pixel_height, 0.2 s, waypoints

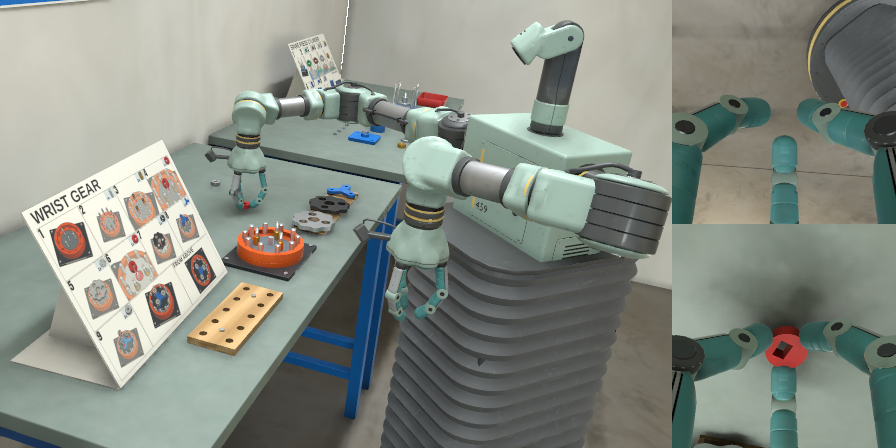R -164 652 1613, 0 100 0, 45 0 89, 22, tips 0 -17 146, 17 10 146, -17 10 145. L 172 536 947, 0 100 0, -32 0 95, 21, tips 0 18 146, 16 -9 147, -16 -9 147. Base. Camera 676, 4 39 92, 99 -11 0

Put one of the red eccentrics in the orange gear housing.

R246187067500500500485t500512495i485491493m514492493 L407307141500500500499t500500500i500500500m499500500 B500500500
